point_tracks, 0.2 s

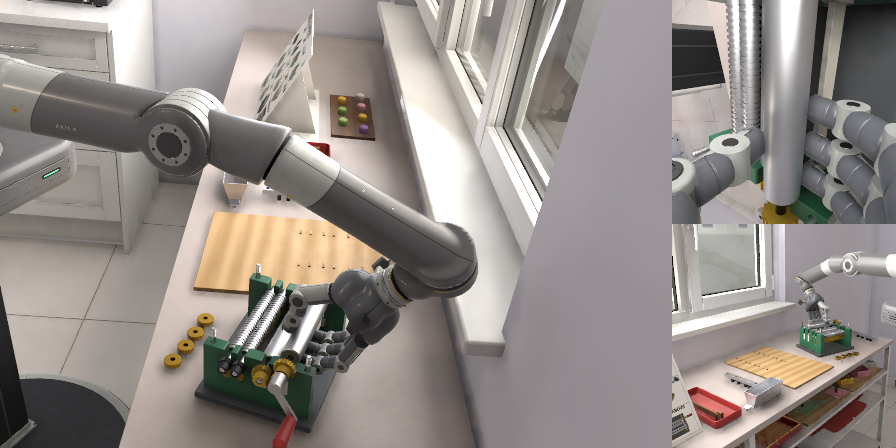R -49 176 1077, -71 45 53, 64 74 22, 25, tips 0 -25 175, 30 23 178, 0 24 178, -30 24 178. Base. Camera 858, 10 -83 -54
0: (359.4, 304.4, 1.013)
1: (294.7, 323.8, 1.072)
2: (313.2, 344.0, 1.082)
3: (0.000, -0.025, 0.175)
4: (0.030, 0.023, 0.178)
5: (0.000, 0.024, 0.178)
6: (-0.030, 0.024, 0.178)
base: (0.000, 0.000, 0.000)

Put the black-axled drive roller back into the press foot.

0: (359.2, 305.9, 1.015)
1: (297.7, 328.7, 1.075)
2: (310.1, 342.2, 1.082)
3: (0.000, -0.004, 0.167)
4: (0.030, 0.010, 0.174)
5: (0.000, 0.011, 0.174)
6: (-0.030, 0.011, 0.174)
